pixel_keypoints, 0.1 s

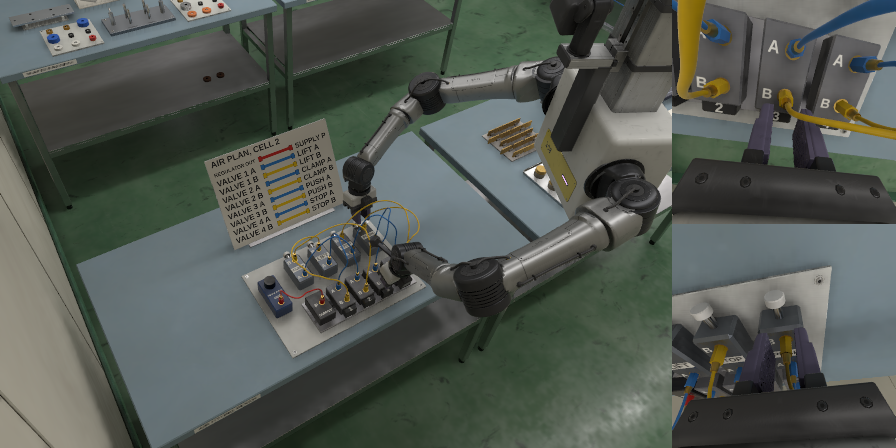R 79 -24 1799, 7 78 62, 84 -38 39, 24. L 158 162 1645, -19 44 88, 84 -39 38, 24. Base. Camera 1422, 4 -65 -76

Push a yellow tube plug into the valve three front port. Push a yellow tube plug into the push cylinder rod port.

R521425485517476487528469487 L568548478563569479550579479 B500500500
